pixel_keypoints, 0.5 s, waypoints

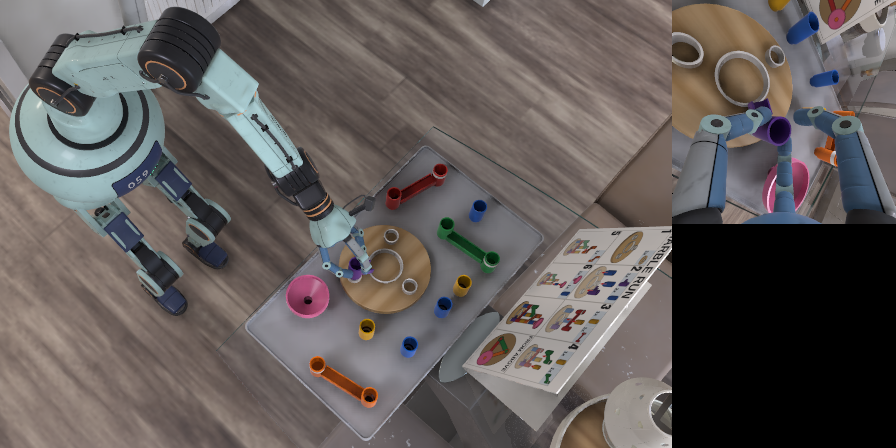R 47 86 1507, 50 74 45, -36 65 -67, 31, tips 0 -25 146, 18 11 145, -21 13 146. Camera 2277, 1 -39 -92

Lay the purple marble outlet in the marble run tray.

R492492489525548486519566493t500504499i500500500m503496499
